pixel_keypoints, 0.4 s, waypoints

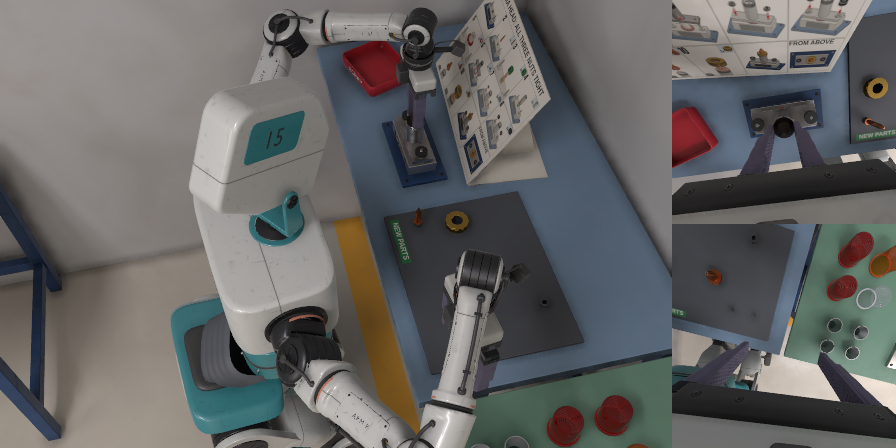R 228 224 1376, 4 59 81, 32 76 -57, 128. L 183 -250 1794, 4 59 81, 20 79 -59, 36. Base. Camera 1425, -4 -59 -81

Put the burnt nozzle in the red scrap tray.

R633637500 L580280500579342506577333495 B500500500
